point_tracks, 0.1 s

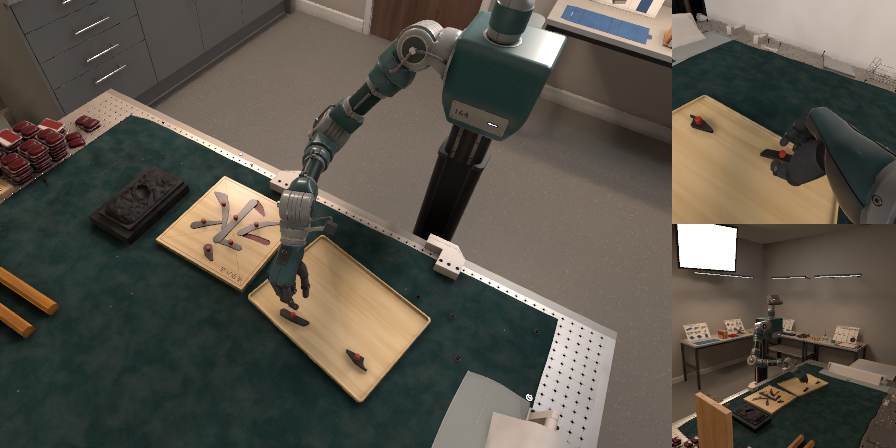R -85 179 1044, 24 79 56, -53 59 -60, 13, tips 15 27 125, 15 67 126, 6 44 74, -10 40 66, -21 39 59. Base. Camera 1811, 7 -62 -78
0: (283.5, 260.7, 0.976)
1: (303.2, 293.4, 1.054)
2: (295.0, 303.1, 1.034)
3: (0.015, 0.027, 0.125)
4: (0.015, 0.067, 0.126)
5: (0.006, 0.044, 0.074)
6: (-0.010, 0.040, 0.066)
7: (-0.021, 0.039, 0.059)
base: (0.000, 0.000, 0.000)

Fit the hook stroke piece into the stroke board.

0: (294.5, 279.1, 0.949)
1: (315.5, 306.3, 1.035)
2: (310.8, 318.1, 1.013)
4: (0.015, 0.066, 0.126)
5: (0.006, 0.043, 0.074)
7: (-0.021, 0.039, 0.060)
